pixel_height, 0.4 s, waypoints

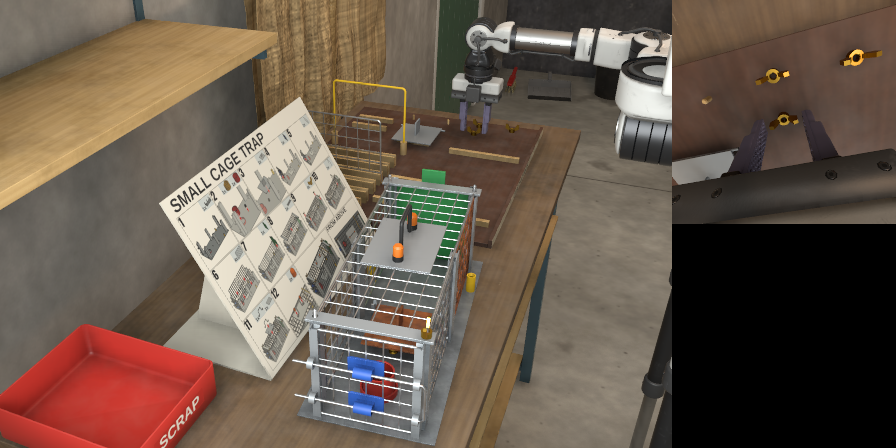R 317 700 1631, 0 100 0, 92 0 -40, 42. Base. Camera 732, -1 51 86, 100 2 0

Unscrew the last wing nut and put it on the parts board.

R474121043500500500504
